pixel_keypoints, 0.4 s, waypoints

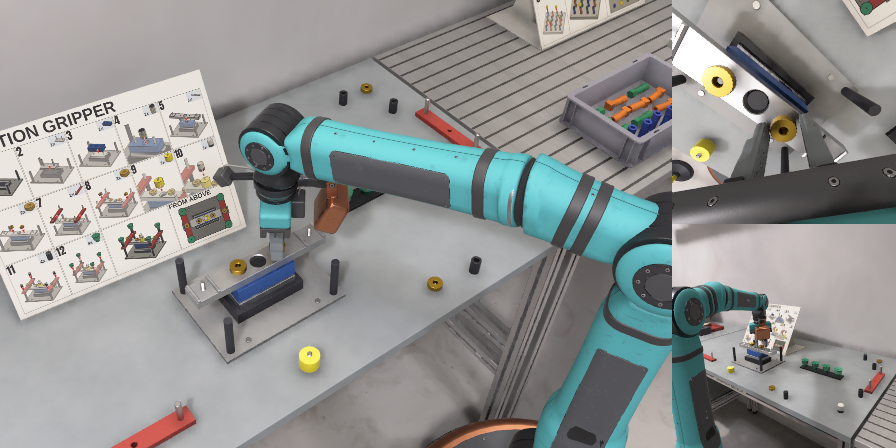R -97 33 1256, -4 70 72, -1 -72 70, 34. Base. Camera 1031, 4 -70 -72

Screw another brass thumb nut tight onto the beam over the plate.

R440451500454539509428519492 B500500500
